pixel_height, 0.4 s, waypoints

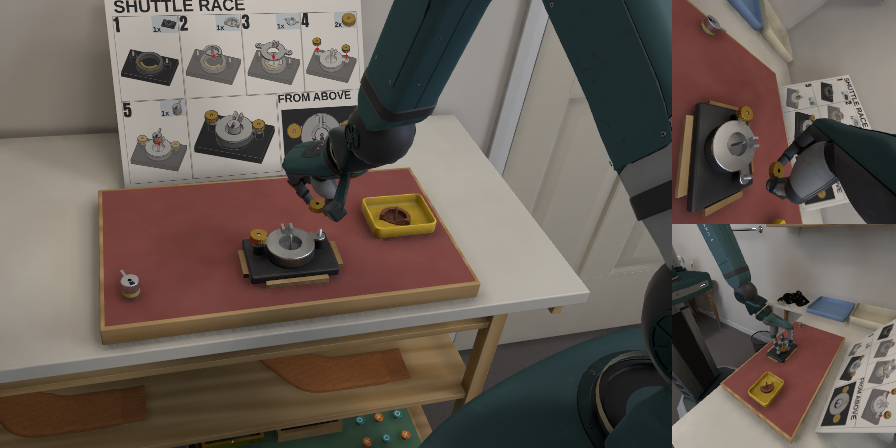R 29 588 796, 20 93 31, -79 -3 61, 10, tips 15 29 124, 15 63 125, 6 44 67. Base. Camera 689, 6 62 79, 100 -9 0

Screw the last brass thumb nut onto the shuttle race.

R321214098502498501490t501505499i501495499m500500501 B500500500
